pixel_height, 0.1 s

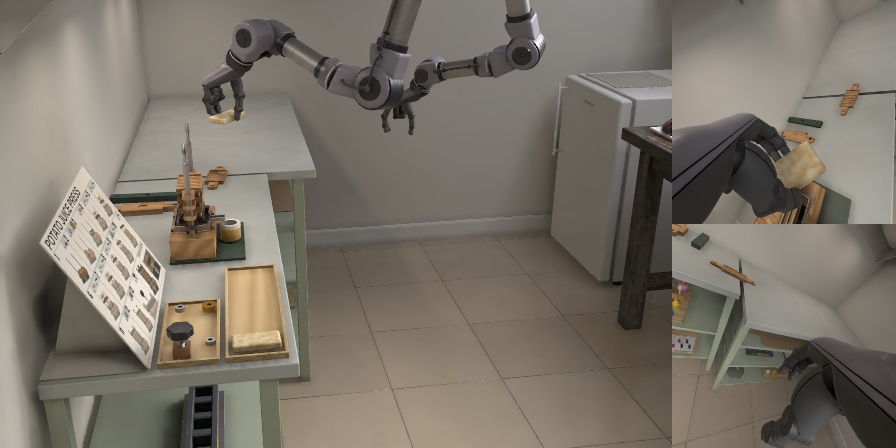R 189 637 2370, 0 100 0, -86 0 50, 67, tips 15 6 124, 24 88 126, 5 88 126, -11 40 66, -27 38 59. L -277 450 1852, 0 100 1, 87 0 -50, 43, tips 15 -18 124, 23 -75 125, 5 -75 125, -12 -43 55, -28 -40 51. Base. Camera 757, -1 37 93, 100 2 0

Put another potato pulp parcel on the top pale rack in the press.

R398128121500500500499t500500500i500500500m500501500r500500500l500500499 L217124285499481501485t502478495i499510499m500512497r500500500l500500500 B500500500
